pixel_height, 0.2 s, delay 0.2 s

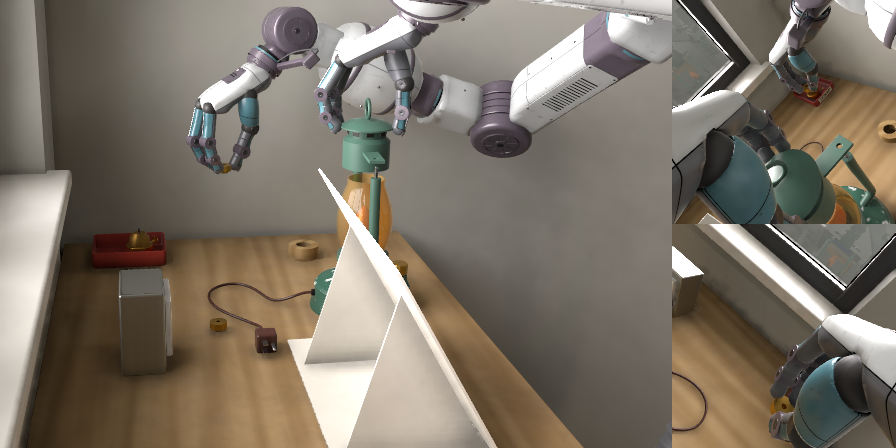R -179 395 1576, -4 100 -2, -90 -5 -44, 15, tips 21 40 153, 34 75 154, 9 76 154. L 58 291 1438, 0 100 -1, 98 0 -19, 76, tips 21 -10 153, 34 -106 155, 9 -106 154. Base. Camera 598, 1 30 95, 100 -3 0

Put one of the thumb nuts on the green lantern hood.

R224160203500500500485t503525491i498488495m500489495 L367122304500500500486t502471497i499515499m500515497 B500500500
